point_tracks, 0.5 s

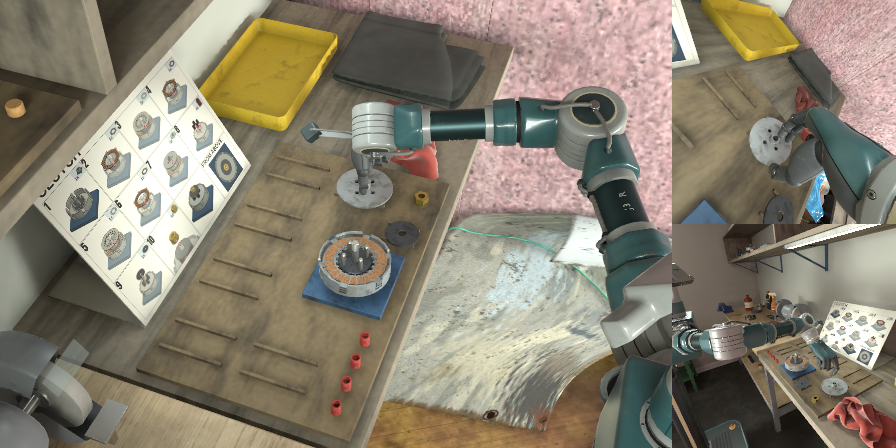R 51 -87 1442, 1 70 72, 5 -72 70, 42, tips 15 16 124, 24 73 125, 6 73 125, -10 40 66, -22 39 59. Base. Camera 1084, 0 -68 -73
0: (364.2, 123.1, 1.356)
1: (362.5, 186.6, 1.420)
2: (363.3, 163.7, 1.463)
3: (0.015, 0.016, 0.124)
4: (0.024, 0.073, 0.125)
5: (0.006, 0.073, 0.125)
6: (-0.010, 0.040, 0.066)
7: (-0.022, 0.039, 0.059)
base: (0.000, 0.000, 0.000)

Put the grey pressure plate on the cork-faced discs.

0: (365.6, 116.1, 1.386)
1: (364.3, 177.3, 1.454)
2: (363.5, 155.6, 1.494)
3: (0.015, 0.020, 0.125)
4: (0.024, 0.074, 0.126)
5: (0.006, 0.074, 0.125)
6: (-0.010, 0.041, 0.066)
7: (-0.021, 0.039, 0.060)
